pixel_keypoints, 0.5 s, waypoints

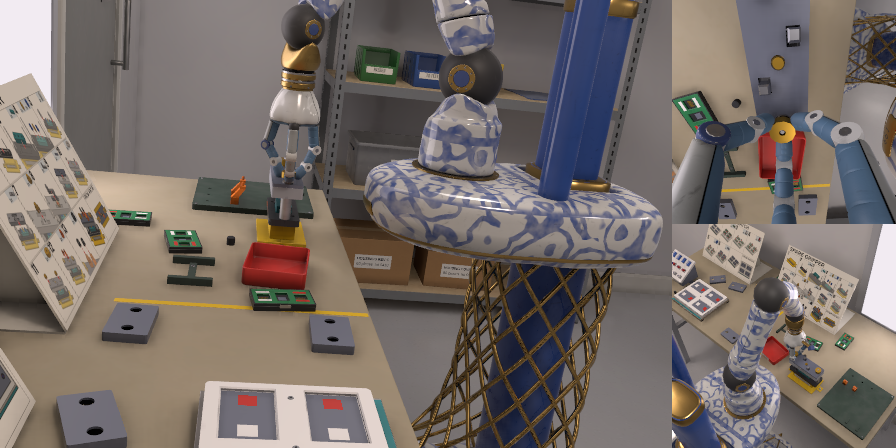R -82 -92 1321, -11 94 31, 88 24 -41, 20, tips 0 -19 146, 16 7 147, -14 8 146. Base. Camera 426, 12 -95 -29

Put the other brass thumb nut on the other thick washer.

R457321502453420503452425497t500510496i491494495m508493496 B500500500
